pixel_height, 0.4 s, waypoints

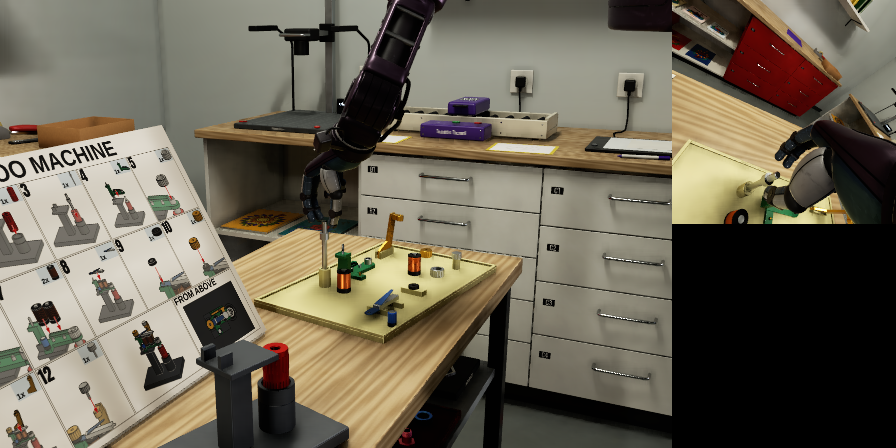R -19 286 1064, 0 100 0, -59 0 81, 29, tips 12 18 104, 20 60 106, 6 60 105, -8 34 55, -18 33 50. Base. Camera 402, 0 27 96, 100 0 0

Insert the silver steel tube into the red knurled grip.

R323230094500500500501t500500500i500499500m500500500r500500500l500500500 B500500500
